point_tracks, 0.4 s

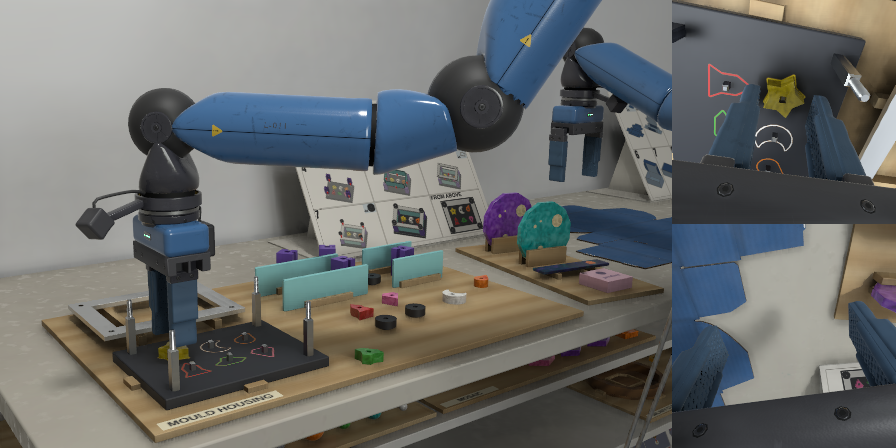R 442 -96 1414, -1 98 21, -77 13 -62, 94. L -179 115 838, -1 98 21, -58 -18 79, 37. Base. Camera 345, 1 -98 -21
0: (577.6, 106.0, 1.388)
1: (590.2, 168.6, 1.449)
2: (554.7, 174.0, 1.378)
10: (168.5, 220.5, 0.813)
11: (162.4, 319.8, 0.861)
12: (183.8, 334.6, 0.815)
base: (0.000, 0.000, 0.000)

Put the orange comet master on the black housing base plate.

0: (577.8, 106.0, 1.388)
1: (590.3, 168.6, 1.449)
2: (554.8, 174.0, 1.379)
10: (220.7, 165.7, 0.841)
11: (212.2, 264.9, 0.889)
12: (234.4, 276.1, 0.844)
